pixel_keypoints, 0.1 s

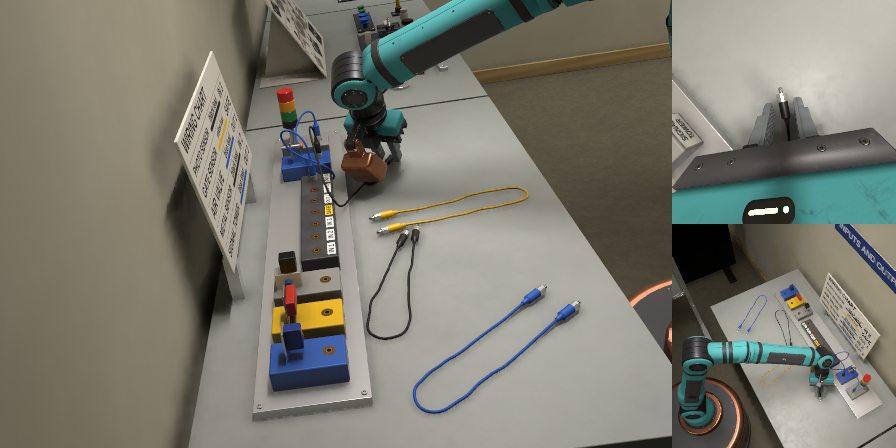R 109 -144 1425, 34 52 79, 88 13 -46, 27. Camera 627, -14 -85 -50

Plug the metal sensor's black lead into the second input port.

R534343501
